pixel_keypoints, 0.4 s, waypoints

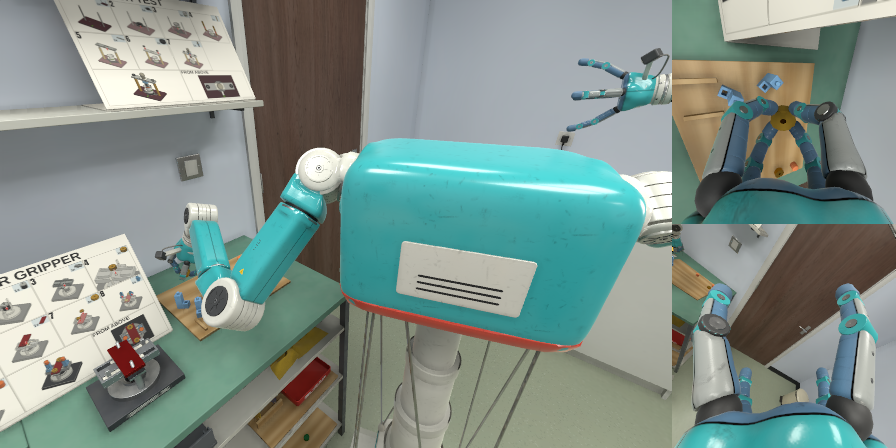R 574 -303 722, -79 -15 59, 60 -28 75, 126, tips 0 -73 123, 72 0 123, 0 72 123, -72 0 123. L -443 139 892, -45 74 51, -89 -29 -36, 22, tips 0 17 123, 18 0 123, 0 -18 124, -17 0 123. Base. Camera 668, 1 -89 -45

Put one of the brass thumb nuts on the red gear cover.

L354536449339583442349581449t500485492i481500490m500522488r519500490 B500500500
